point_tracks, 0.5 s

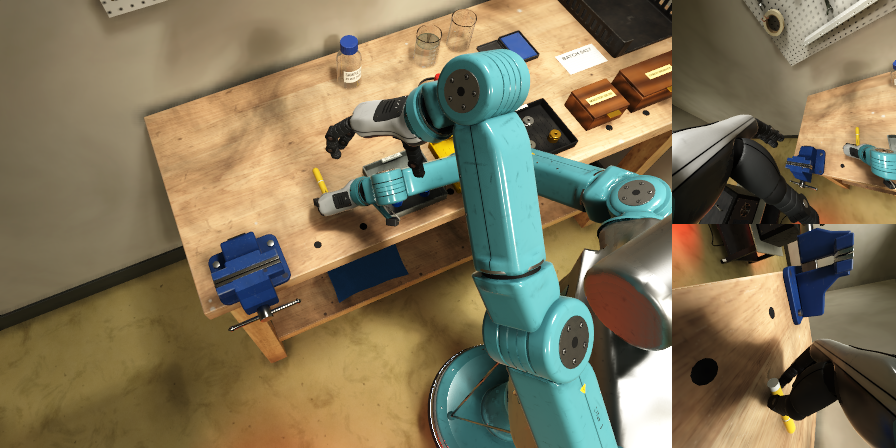R -17 -56 1178, -17 -13 98, -94 31 -13, 5, tips 15 31 124, 16 60 126, 6 43 74. L 59 -93 669, 3 45 89, 93 32 -19, 96, tips 15 12 123, 21 -106 124, 4 -106 125. Camera 1919, -3 -45 -89
0: (336.6, 204.8, 1.061)
1: (332.8, 198.9, 1.180)
2: (323.2, 202.0, 1.176)
3: (0.015, 0.031, 0.124)
4: (0.016, 0.060, 0.126)
5: (0.006, 0.043, 0.074)
10: (382.1, 98.3, 0.562)
11: (417.0, 169.1, 0.658)
12: (338.9, 145.0, 0.680)
13: (0.015, 0.012, 0.123)
14: (0.021, -0.106, 0.124)
15: (0.004, -0.106, 0.125)

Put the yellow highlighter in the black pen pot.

0: (336.4, 204.5, 1.062)
1: (331.7, 198.9, 1.181)
2: (324.1, 201.4, 1.178)
3: (0.017, 0.048, 0.119)
4: (0.019, 0.043, 0.120)
5: (0.007, 0.043, 0.070)
10: (382.1, 98.2, 0.562)
11: (416.9, 169.0, 0.658)
12: (338.8, 145.0, 0.680)
